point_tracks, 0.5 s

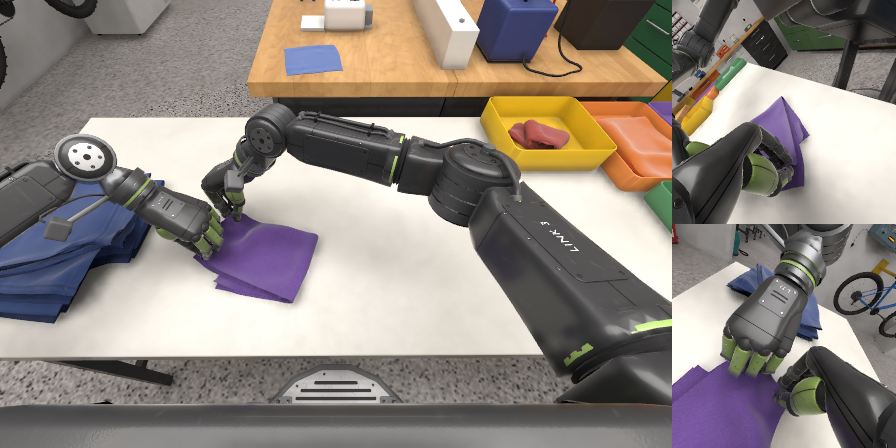R -210 -19 578, -5 69 73, -97 -20 12, 0, tips 15 39 125, 21 51 126, 3 51 126, -12 47 122, -28 49 109. L -256 52 544, 3 58 82, -97 -19 17, 0, tips 15 -42 122, 20 -56 125, 4 -57 124, -12 -54 122, -27 -55 109. Base. Head 0 55. Camera 509, 0 -57 -82
0: (216.4, 164.6, 0.490)
1: (236.0, 214.9, 0.576)
2: (226.9, 212.9, 0.579)
3: (0.015, 0.039, 0.125)
4: (0.021, 0.051, 0.126)
5: (0.003, 0.051, 0.126)
6: (-0.012, 0.047, 0.122)
7: (-0.028, 0.049, 0.109)
10: (169.5, 212.0, 0.446)
11: (196.6, 249.2, 0.545)
12: (205.9, 251.3, 0.542)
13: (0.015, -0.042, 0.122)
14: (0.020, -0.056, 0.125)
15: (0.004, -0.057, 0.124)
16: (-0.012, -0.054, 0.122)
17: (-0.027, -0.055, 0.109)
base: (0.000, 0.000, 0.000)
head: (-0.001, 0.961)

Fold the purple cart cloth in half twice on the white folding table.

0: (216.7, 164.4, 0.492)
1: (236.0, 215.1, 0.577)
2: (226.8, 213.2, 0.579)
3: (0.017, 0.061, 0.117)
4: (0.020, 0.038, 0.121)
5: (0.004, 0.045, 0.123)
7: (-0.027, 0.050, 0.109)
10: (173.0, 215.6, 0.455)
11: (198.1, 251.0, 0.555)
12: (207.3, 253.2, 0.552)
13: (0.017, -0.054, 0.117)
14: (0.020, -0.047, 0.121)
15: (0.004, -0.055, 0.123)
16: (-0.012, -0.053, 0.122)
17: (-0.027, -0.056, 0.109)
